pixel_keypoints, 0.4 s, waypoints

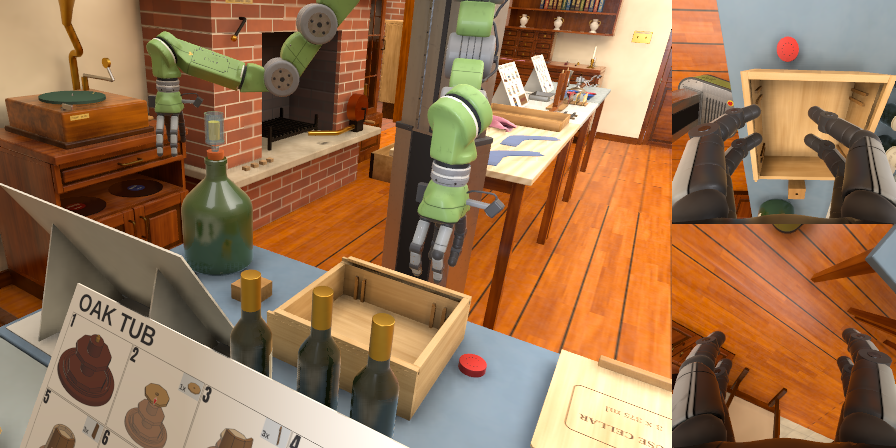R -461 -224 1435, -6 92 40, 11 40 -91, 126, tips 18 -74 147, 18 74 147, -18 74 147, -18 -74 147. L 170 67 870, -6 91 41, -52 32 -79, 52, tips 18 34 147, 18 -34 147, -18 -34 146, -18 33 146. Base. Camera 1336, 6 -91 -40

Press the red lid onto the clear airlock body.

R333316500 L662537468642650465655619472i500500500m500500500r500500500
